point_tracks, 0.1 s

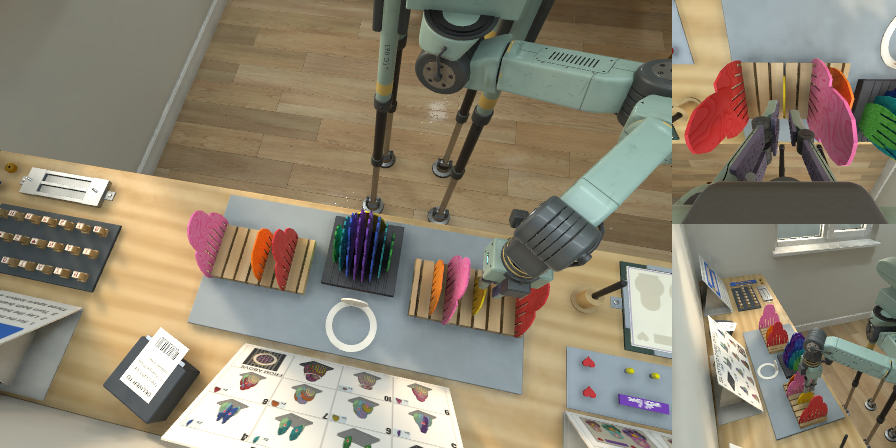R 277 105 699, 6 38 92, -98 -17 13, 12. Camera 1650, -6 -38 -92
0: (515.7, 262.6, 0.588)
1: (500.2, 283.7, 0.696)
2: (481.6, 280.3, 0.701)

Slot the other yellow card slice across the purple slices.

0: (511.8, 266.1, 0.603)
1: (497.3, 286.2, 0.712)
2: (479.1, 282.9, 0.716)
